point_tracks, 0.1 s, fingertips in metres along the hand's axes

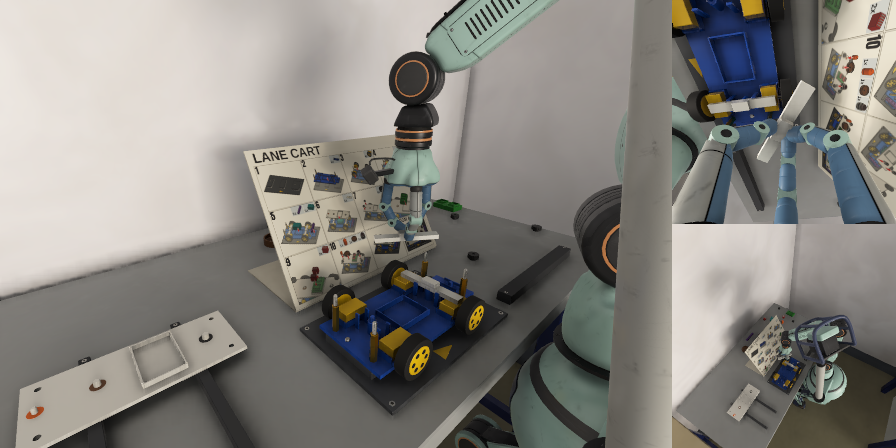R 129 11 601, 2 93 38, -4 -38 93, 9, tips 0 -16 145, 5 9 142, -5 9 142. Base. Camera 360, 0 -93 -37
0: (410.5, 163.4, 0.555)
1: (407.7, 232.1, 0.587)
2: (404.0, 225.8, 0.614)
3 thumb: (0.000, -0.016, 0.145)
4 index: (0.005, 0.009, 0.142)
5 middle: (-0.005, 0.009, 0.142)
base: (0.000, 0.000, 0.000)

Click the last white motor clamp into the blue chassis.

0: (401.0, 175.3, 0.505)
1: (394.1, 253.0, 0.525)
2: (397.9, 240.0, 0.572)
3 thumb: (0.000, 0.018, 0.121)
4 index: (-0.023, -0.014, 0.111)
5 middle: (0.025, -0.014, 0.110)
